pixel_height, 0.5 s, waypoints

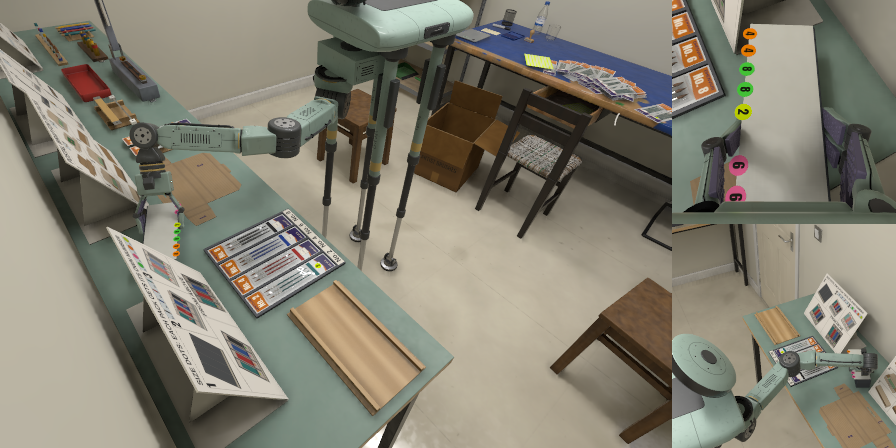R -437 793 776, 12 84 -53, -97 -1 -23, 87. Base. Camera 851, 4 70 72, 100 -6 0

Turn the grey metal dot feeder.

R163228050500499499523 B500500500
